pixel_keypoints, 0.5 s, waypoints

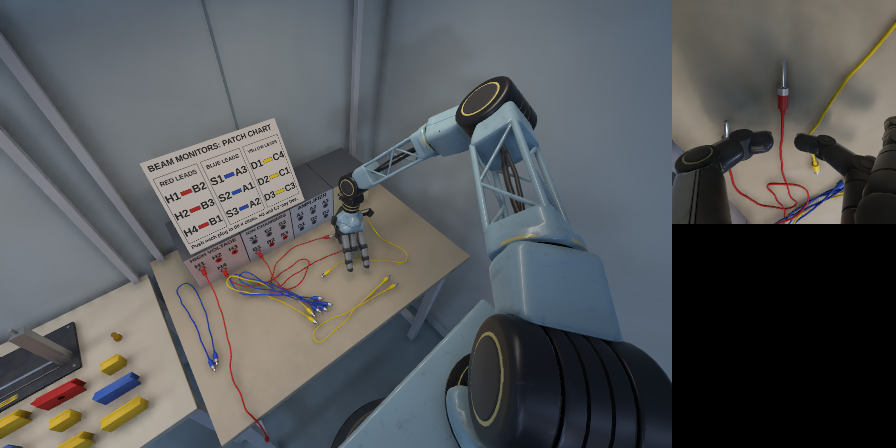R 29 84 1158, -12 78 62, 40 61 -69, 24, tips 0 -25 158, 30 125 157, 0 23 160, -30 119 162. Camera 952, 0 -67 -75

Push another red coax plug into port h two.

R521488482509517486507530473t500500501i500500500m500500500r500506494
